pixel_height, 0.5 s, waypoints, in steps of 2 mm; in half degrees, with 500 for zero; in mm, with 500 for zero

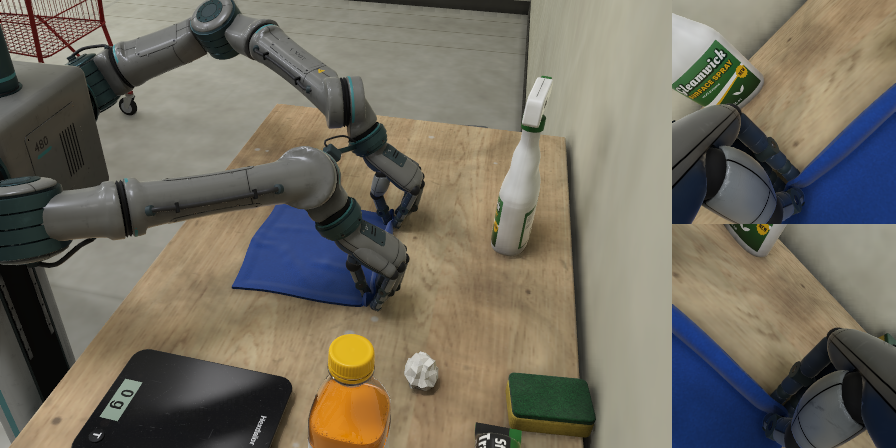R 61 633 712, -5 100 1, 99 5 -10, 1, tips 15 34 122, 21 52 120, 4 50 124, -13 48 120, -28 50 106. L 102 633 895, -4 100 3, -95 -4 31, 1, tips 15 -36 122, 22 -53 121, 3 -50 124, -12 -48 120, -28 -54 107. Camera 1529, 0 58 81, 100 0 0

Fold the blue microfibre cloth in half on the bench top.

R363269467500501500499t502517494i499492497m501494497r500500500l500500500 L384199467499501501499t502483494i499508497m502506497r500500500l500502500
